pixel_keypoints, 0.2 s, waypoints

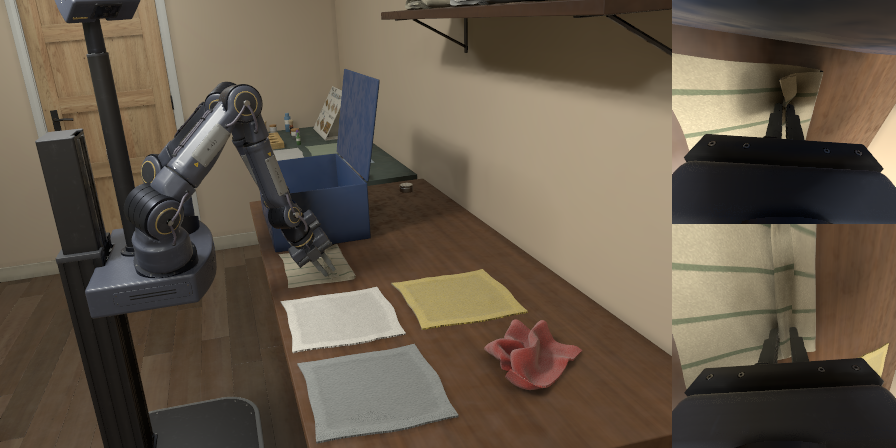R -24 129 1708, 51 68 53, 81 -59 -2, 16. L -54 82 1853, 56 74 37, 80 -59 -2, 5. Base. Camera 711, -8 -94 -33

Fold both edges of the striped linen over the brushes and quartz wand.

R468523499484572499497558499 L458495500486532500477542500
